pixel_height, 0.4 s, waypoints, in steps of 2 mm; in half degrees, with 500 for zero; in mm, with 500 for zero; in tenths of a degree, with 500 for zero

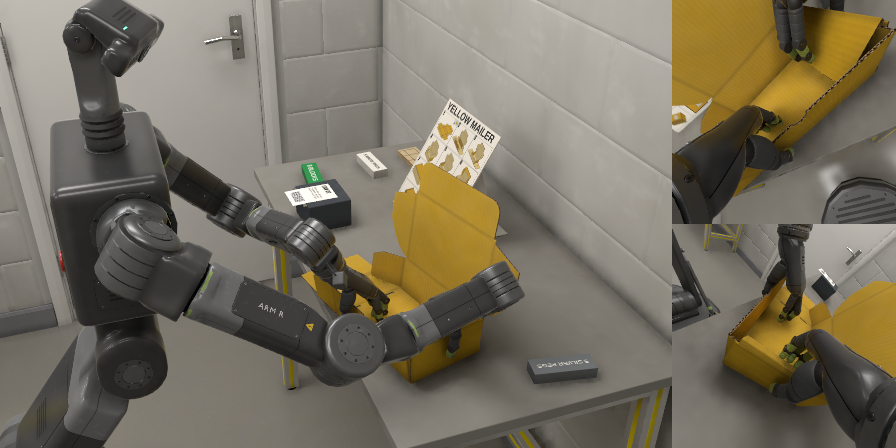R 171 955 1151, -3 100 5, -54 -6 84, 43, tips 15 21 126, 21 78 126, 4 80 125, -12 74 122, -27 76 109. L 10 981 1243, -12 99 -6, -92 -13 -38, 51, tips 16 -39 124, 20 -103 125, 2 -108 121, -13 -103 121, -28 -102 104. Base. Camera 1802, -1 51 86, 100 3 0

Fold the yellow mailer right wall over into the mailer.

R441343423501500501485t500505500i501500499m500500500r500499500l500500500 L352328405500499506499t500501500i501499500m500500500r500500501l500500500 B500500500
